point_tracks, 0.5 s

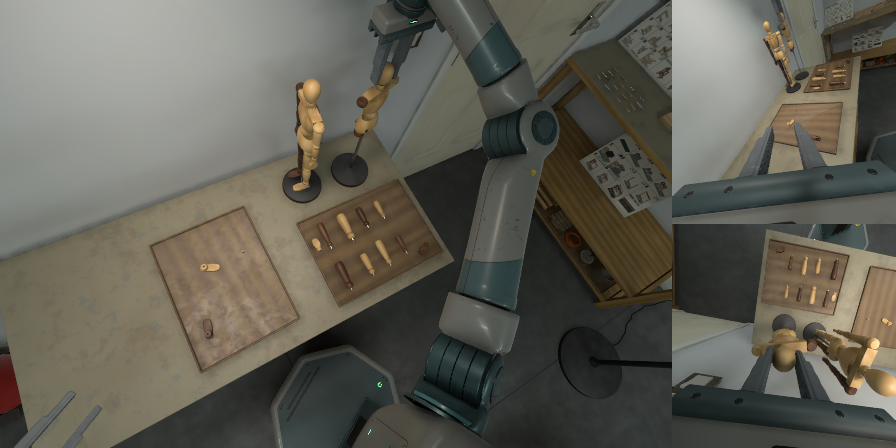R 111 -344 769, -14 35 93, -86 42 -29, 39. L -439 314 574, 28 -60 75, 77 61 19, 38. Base. Camera 1028, 14 -35 -93
0: (400.0, 26.8, 0.658)
1: (393.7, 69.7, 0.778)
2: (372.8, 77.2, 0.761)
10: (8.5, 489.8, 0.484)
11: (94.7, 414.4, 0.580)
12: (63.7, 397.6, 0.568)
base: (0.000, 0.000, 0.000)

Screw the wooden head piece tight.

0: (399.2, 27.1, 0.658)
1: (392.3, 80.1, 0.767)
2: (373.4, 67.3, 0.773)
10: (8.6, 489.7, 0.484)
11: (94.8, 414.3, 0.580)
12: (63.7, 397.5, 0.569)
